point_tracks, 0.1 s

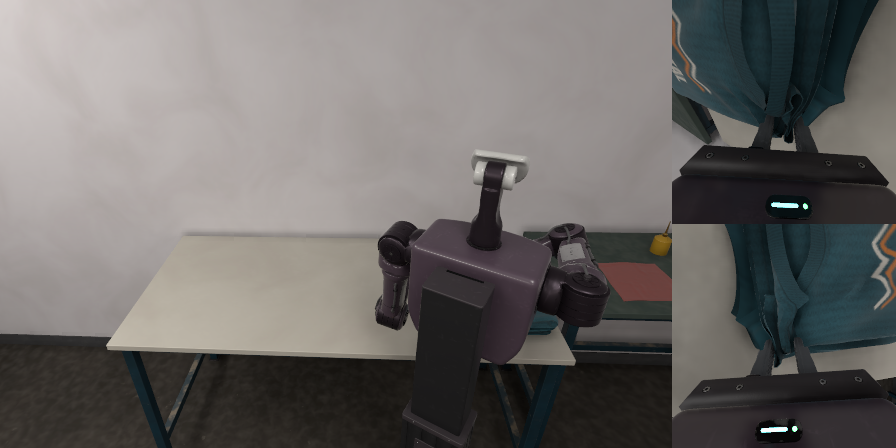R 473 336 1523, 25 66 71, 97 -21 -15, 28. L 470 216 1722, 46 59 66, -88 39 28, 28. Base. Camera 1123, -3 -87 -50
0: (470.1, 301.5, 1.438)
1: (464.3, 321.0, 1.527)
2: (478.4, 318.6, 1.519)
10: (445.8, 262.1, 1.642)
11: (449.0, 280.3, 1.729)
12: (460.7, 276.0, 1.715)
base: (0.000, 0.000, 0.000)

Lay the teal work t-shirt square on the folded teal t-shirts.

0: (467.1, 301.6, 1.440)
1: (460.8, 321.4, 1.529)
2: (474.8, 319.0, 1.522)
10: (443.0, 262.7, 1.645)
11: (446.3, 281.2, 1.731)
12: (458.1, 276.9, 1.717)
